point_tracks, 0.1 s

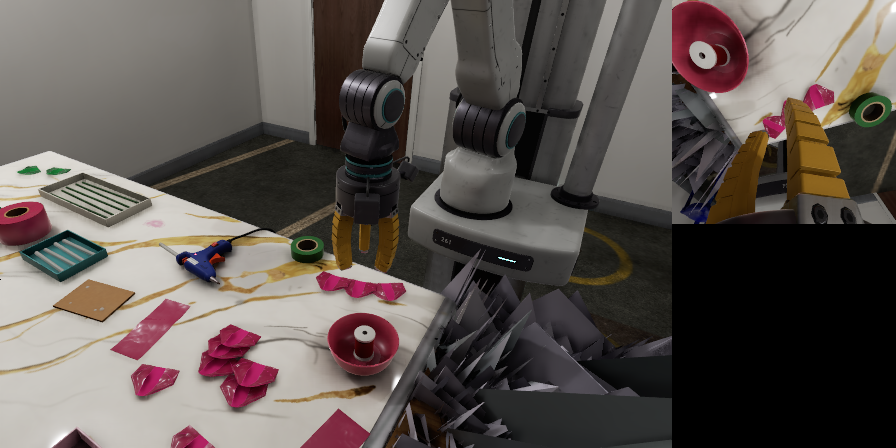R 43 55 646, -1 85 52, -82 -30 48, 43. Camera 466, 0 -85 -53
0: (366.4, 188.8, 0.583)
1: (380.6, 265.5, 0.631)
2: (345.6, 251.4, 0.661)

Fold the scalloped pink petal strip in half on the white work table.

0: (365.9, 182.5, 0.620)
1: (380.1, 256.1, 0.666)
2: (346.7, 241.6, 0.701)
